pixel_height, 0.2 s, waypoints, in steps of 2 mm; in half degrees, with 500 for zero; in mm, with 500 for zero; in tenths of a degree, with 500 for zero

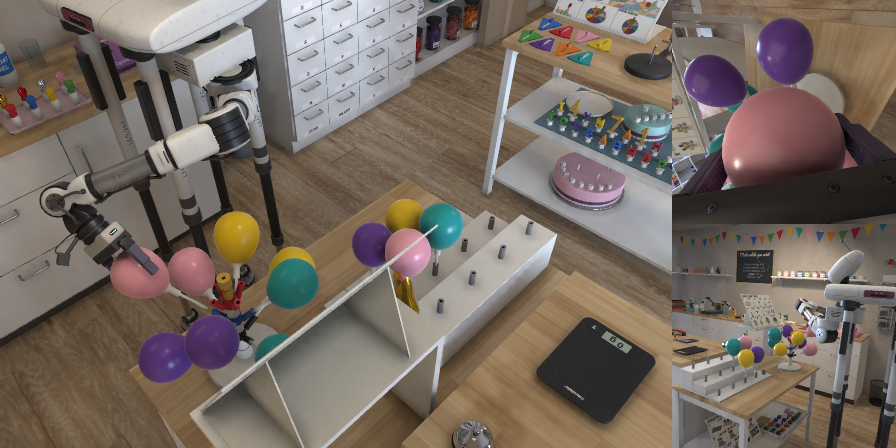R -464 915 801, 61 73 -32, -67 68 28, 105. Base. Camera 2004, -3 70 72, 100 5 0

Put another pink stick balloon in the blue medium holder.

R142276543500500500494 B500500500
